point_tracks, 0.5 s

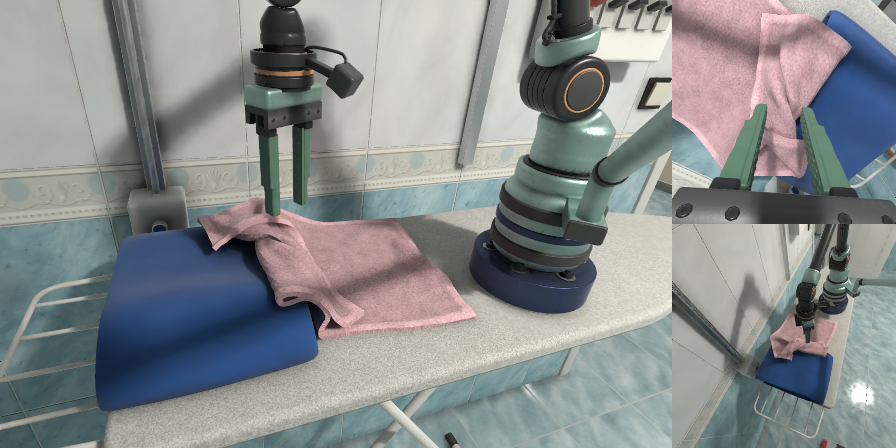R -61 -30 492, -4 88 47, -66 33 -67, 35. Camera 1244, 5 -88 -47
0: (283.8, 99.9, 0.436)
1: (301.7, 192.5, 0.511)
2: (268.9, 205.3, 0.474)

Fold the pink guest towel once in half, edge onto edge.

0: (211.3, 86.8, 0.458)
1: (233.9, 176.2, 0.537)
2: (205.7, 189.9, 0.493)
